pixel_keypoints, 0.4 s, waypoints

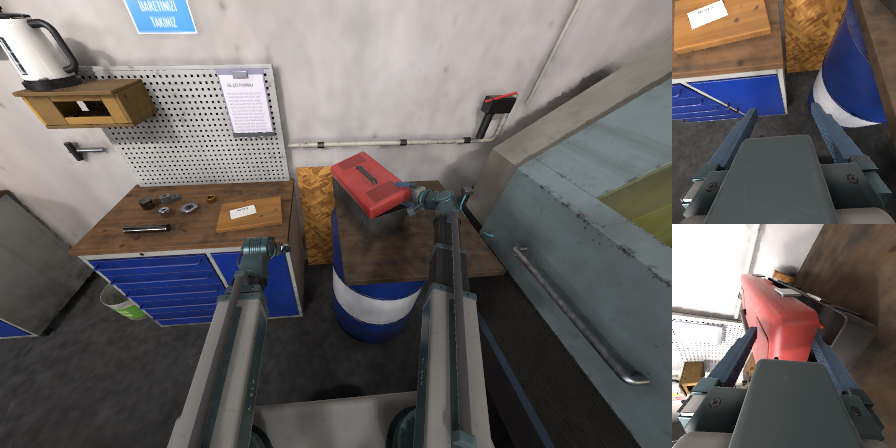R 272 -129 977, -40 -25 88, 38 83 41, 78. L -221 98 855, -5 13 99, 100 -5 6, 80. Camera 760, 0 -74 -68

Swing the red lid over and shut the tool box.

R586464501564445511568473497 L432537500
